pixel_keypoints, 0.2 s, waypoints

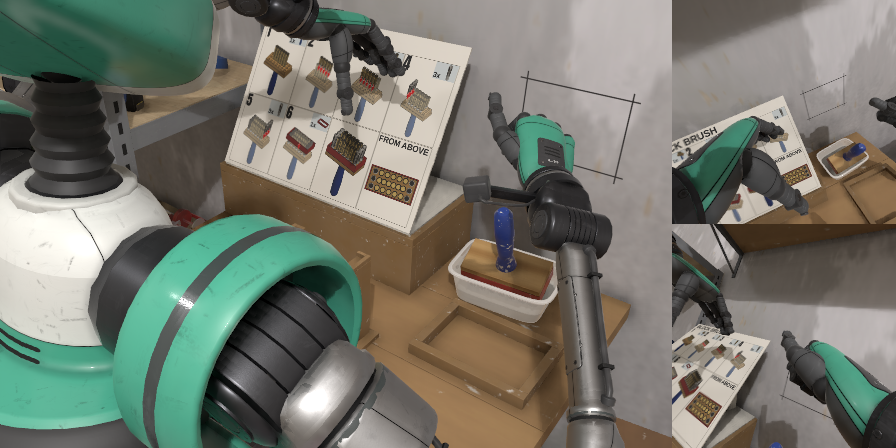R 215 -96 893, -21 0 98, 25 -97 6, 0, tips 54 100 78, 23 46 56, 5 44 53, -12 42 47, -29 44 59. L 51 -192 941, 40 82 41, -62 57 -53, 96, tips 15 12 123, 21 -104 125, 4 -106 126, -12 -107 122, -28 -105 102. Base. Camera 692, -1 -85 -53

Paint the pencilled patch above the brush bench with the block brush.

R689356510660417506664397509t501500500i500501499m500502499r500501499l500500498 L501172500510322499559266499t500500499i500499500m500500500r500500500l500500500 B500500500
